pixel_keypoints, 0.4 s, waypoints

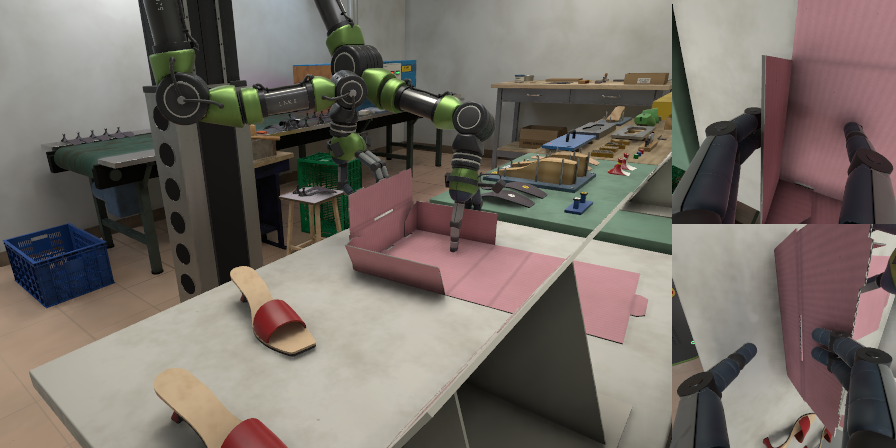R 75 -71 1058, 44 90 1, 68 -32 -66, 60, tips 0 -39 145, 12 38 147, -12 38 147. L 301 6 1057, 20 82 53, -56 55 -63, 73, tips 0 77 145, 12 -13 147, -12 -13 147. Base. Camera 1213, -4 -94 -34

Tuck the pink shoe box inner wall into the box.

R516379476524461481553441476t500500500i500500500 L625438500622520508634491498t500497501i500503499m500503499 B500500500
